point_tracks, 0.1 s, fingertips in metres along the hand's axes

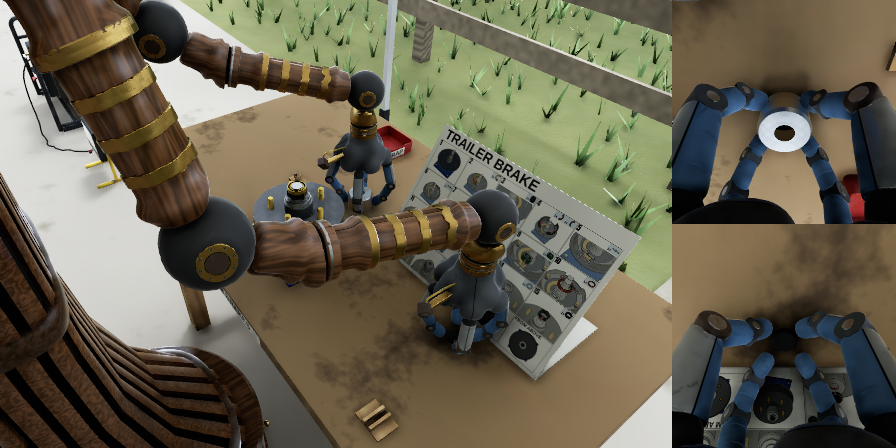R 227 200 942, -1 75 66, 16 -66 74, 44, tips 0 -32 179, 31 0 179, 0 32 179, -31 0 179. L 60 -66 1239, 0 75 66, -99 -11 11, 55, tips 0 38 179, 37 0 179, 0 -36 179, -37 0 179. Base. Camera 797, 0 -75 -66
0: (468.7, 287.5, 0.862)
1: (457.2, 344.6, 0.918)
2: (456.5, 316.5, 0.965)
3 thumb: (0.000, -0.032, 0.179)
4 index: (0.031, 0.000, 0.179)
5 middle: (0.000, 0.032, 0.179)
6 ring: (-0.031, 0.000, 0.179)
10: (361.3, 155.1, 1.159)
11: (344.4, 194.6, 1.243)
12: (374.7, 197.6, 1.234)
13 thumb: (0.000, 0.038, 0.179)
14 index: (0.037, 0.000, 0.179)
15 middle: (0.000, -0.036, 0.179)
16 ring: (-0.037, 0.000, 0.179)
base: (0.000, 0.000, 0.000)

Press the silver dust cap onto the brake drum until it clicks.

0: (468.7, 287.5, 0.862)
1: (457.2, 344.5, 0.918)
2: (456.6, 316.6, 0.965)
4 index: (0.032, 0.000, 0.179)
6 ring: (-0.032, 0.000, 0.179)
10: (361.4, 155.1, 1.159)
11: (348.0, 194.9, 1.242)
12: (371.1, 197.2, 1.235)
13 thumb: (0.000, 0.017, 0.169)
14 index: (0.010, 0.000, 0.165)
15 middle: (0.000, -0.006, 0.164)
16 ring: (-0.007, 0.000, 0.165)
